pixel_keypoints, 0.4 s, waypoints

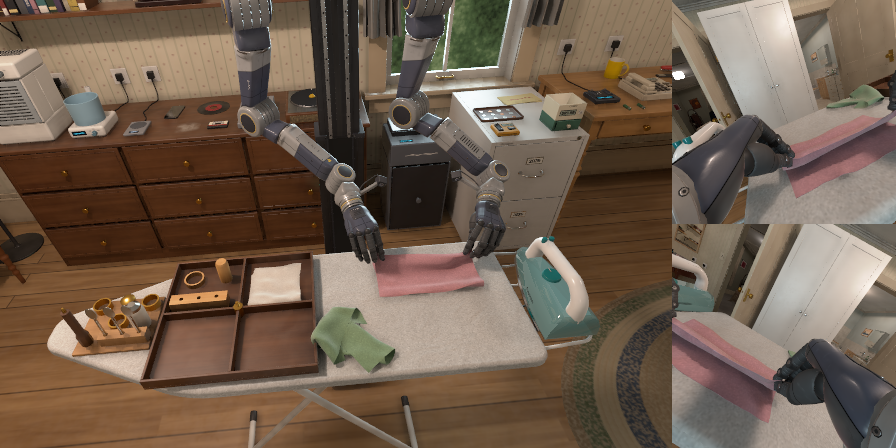R 107 82 1020, 32 93 17, 13 14 -98, 0, tips 16 42 125, 23 50 126, 4 46 125, -13 47 121, -28 49 109. L 340 68 1025, -37 92 14, 4 -14 99, 0, tips 14 -43 125, 23 -50 126, 4 -52 126, -13 -47 121, -27 -49 110. Base. Camera 1649, -5 -77 -64

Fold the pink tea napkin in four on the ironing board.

R524486523538548523540551523t501518492i497488495m501495498r500500500l500501500 L648477520628539519630541520t504478492i498511496m500505497r500500500l500500500
